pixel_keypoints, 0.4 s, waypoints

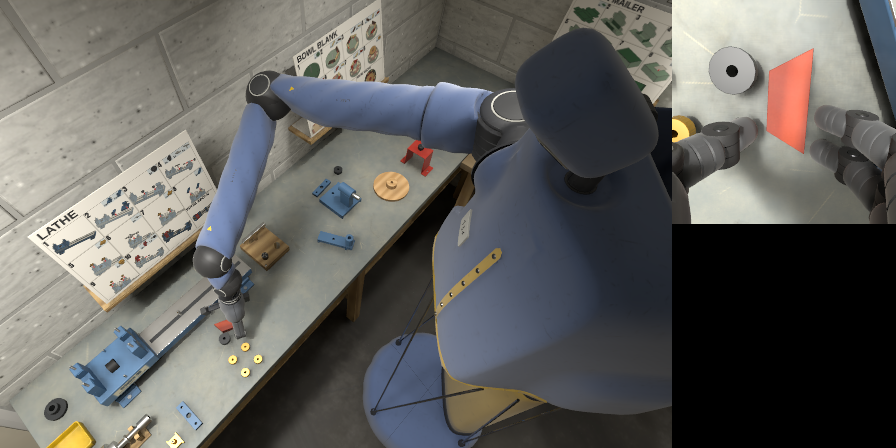R -308 298 1268, -11 57 81, -38 -78 50, 44, tips 0 -33 176, 15 33 178, -15 33 178. Base. Camera 2106, 0 -54 -84

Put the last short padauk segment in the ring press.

R393619499400655501394631498t500500500i500499500m500498500 B500500500
